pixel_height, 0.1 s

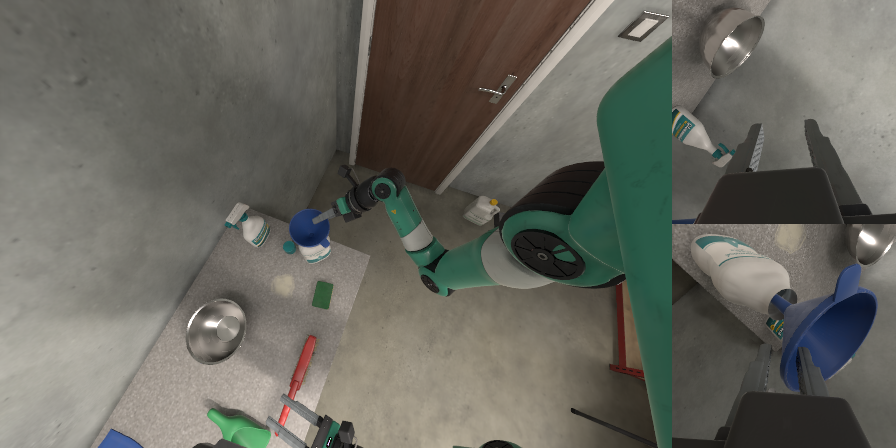R -45 611 253, -65 76 -2, -67 -59 -46, 24. L -132 637 -214, -89 16 43, -42 -68 -61, 40. Base. Head -75 69. Camera 915, 0 93 36, 100 0 0

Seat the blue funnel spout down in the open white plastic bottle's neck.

R320218304500500500502 L278410278 B500500500 E501500
